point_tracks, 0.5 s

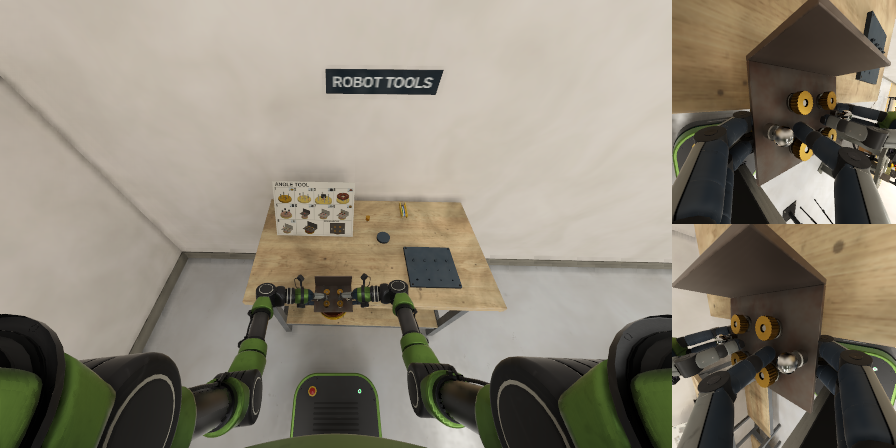R 36 317 946, -63 37 68, 78 34 53, 23, tips 0 -18 145, 12 24 149, -12 20 147. L -62 316 942, 62 34 71, 78 -34 -52, 24, tips 0 18 145, 12 -26 149, -12 -20 147. Base. Head 0 52. Camera 1024, 0 -62 -79
0: (363.9, 293.5, 0.864)
1: (339.6, 297.3, 0.934)
2: (347.4, 298.9, 0.957)
3: (0.000, -0.018, 0.145)
4: (0.012, 0.024, 0.149)
5: (-0.012, 0.020, 0.147)
10: (299.5, 295.2, 0.857)
11: (324.3, 297.3, 0.931)
12: (316.4, 299.1, 0.954)
13: (0.000, 0.018, 0.145)
14: (0.012, -0.026, 0.149)
15: (-0.012, -0.020, 0.147)
base: (0.000, 0.000, 0.000)
head: (0.001, 0.901)

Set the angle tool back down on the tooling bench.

0: (364.0, 293.6, 0.859)
1: (341.2, 297.6, 0.935)
2: (346.5, 298.6, 0.950)
3: (0.000, -0.018, 0.146)
4: (0.012, 0.016, 0.147)
5: (-0.012, 0.017, 0.146)
10: (299.4, 295.2, 0.852)
11: (322.6, 297.7, 0.932)
12: (317.4, 298.8, 0.946)
14: (0.012, -0.017, 0.147)
15: (-0.012, -0.016, 0.147)
base: (0.114, 0.000, -0.002)
head: (-0.001, 0.901)
